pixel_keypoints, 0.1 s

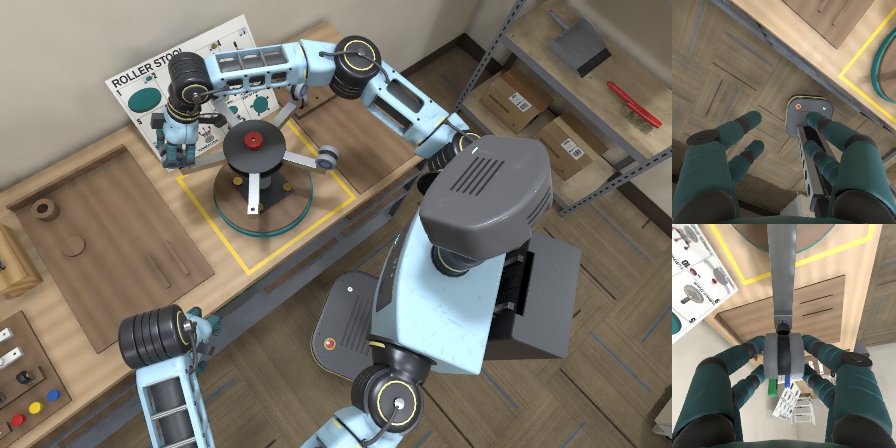R -360 -156 829, -48 45 76, 37 88 -29, 31, tips 18 -24 130, 19 24 131, -19 24 131, -19 -24 131. L -249 220 684, -9 35 93, 29 -88 36, 45, tips 18 30 131, 19 -31 131, -19 -31 131, -19 31 131. Base. Camera 1861, 9 -35 -93

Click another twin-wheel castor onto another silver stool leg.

R347343510336385506340406512t500521492i500468485m500468485r500533485 L344672500370654499357703501t500500500i500500500m500500500r500500500 B500500500
